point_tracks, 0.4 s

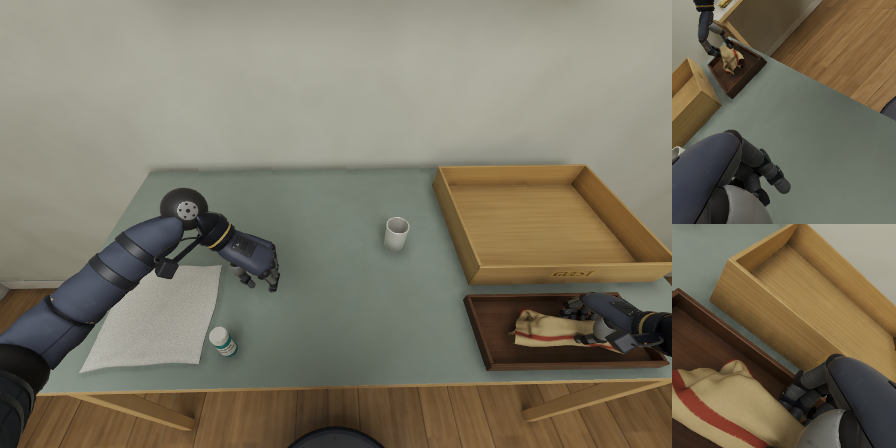R 503 219 607, 0 66 75, -2 -75 66, 26, tips 15 26 124, 21 68 126, 4 66 125, -13 63 122, -28 64 109. L -159 131 613, 0 66 75, -98 -16 15, 17, tips 15 -24 124, 15 -69 126, 6 -44 74, -10 -41 66, -21 -39 60. Base. Head 0 49. Camera 674, 0 -66 -75
0: (614.7, 300.4, 0.518)
1: (579.6, 337.8, 0.592)
2: (567.1, 316.1, 0.623)
3: (0.015, 0.026, 0.124)
4: (0.021, 0.068, 0.126)
5: (0.004, 0.066, 0.125)
6: (-0.013, 0.063, 0.122)
7: (-0.028, 0.064, 0.109)
10: (247.2, 251.7, 0.523)
11: (252.1, 283.0, 0.615)
12: (268.6, 286.4, 0.610)
13: (0.015, -0.024, 0.124)
14: (0.015, -0.069, 0.126)
15: (0.006, -0.044, 0.074)
16: (-0.010, -0.041, 0.066)
17: (-0.021, -0.039, 0.060)
base: (0.000, 0.000, 0.000)
head: (-0.001, 0.850)

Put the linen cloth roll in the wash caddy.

0: (606.4, 302.8, 0.534)
1: (571.4, 335.3, 0.613)
2: (563.3, 321.0, 0.634)
3: (0.015, 0.034, 0.123)
4: (0.021, 0.062, 0.124)
5: (0.004, 0.065, 0.125)
6: (-0.012, 0.062, 0.121)
10: (247.0, 251.7, 0.522)
11: (251.9, 283.0, 0.615)
12: (268.5, 286.5, 0.610)
14: (0.015, -0.070, 0.126)
